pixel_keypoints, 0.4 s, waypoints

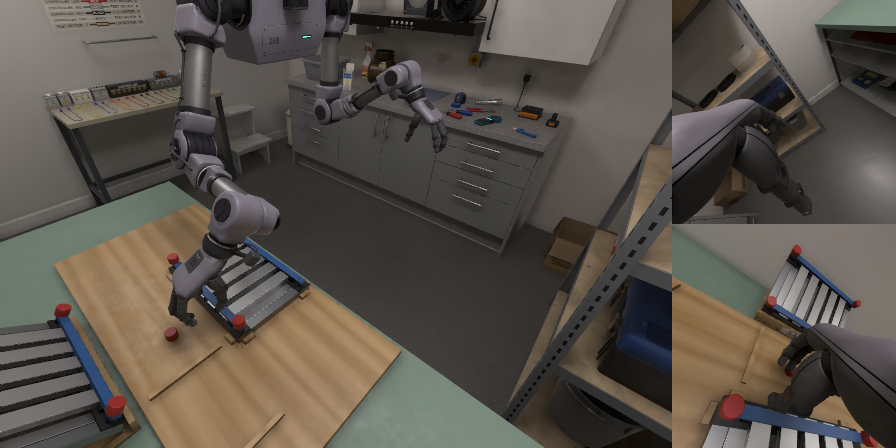R -266 178 660, -2 81 59, -82 33 -47, 41, tips 15 19 124, 23 75 125, 5 75 125, -11 40 66, -27 38 59. L 287 -268 1076, -2 80 59, -75 -41 53, 96, tips 15 12 123, 26 -105 124, 5 -106 125, -16 -106 122, -40 -102 103. Base. Camera 634, 2 -80 -60

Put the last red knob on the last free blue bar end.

R313568502345615515317649487t500500500i500500500m500501500r500500500l500500500 L592324500570372500601386500t500500500
